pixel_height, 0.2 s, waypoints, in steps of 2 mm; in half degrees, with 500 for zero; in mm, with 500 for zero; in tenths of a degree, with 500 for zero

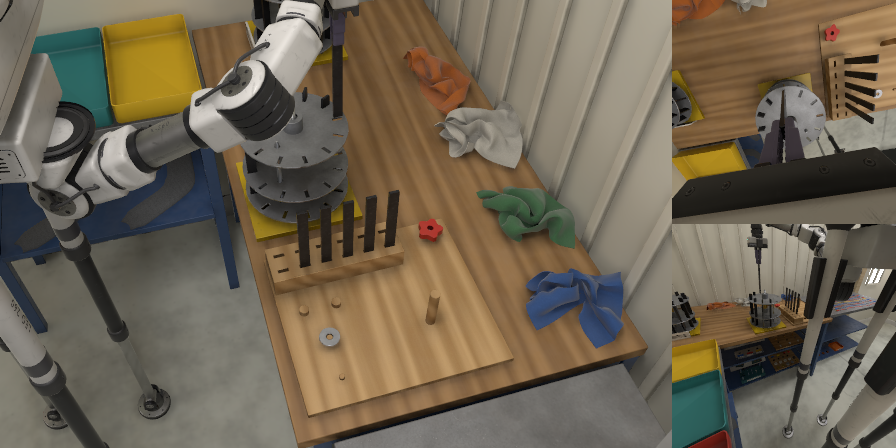R 0 769 1095, 0 100 0, 29 0 -96, 5. Base. Camera 1987, 0 77 64, 100 0 0

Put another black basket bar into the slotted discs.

R336038606500500500495 B500500500
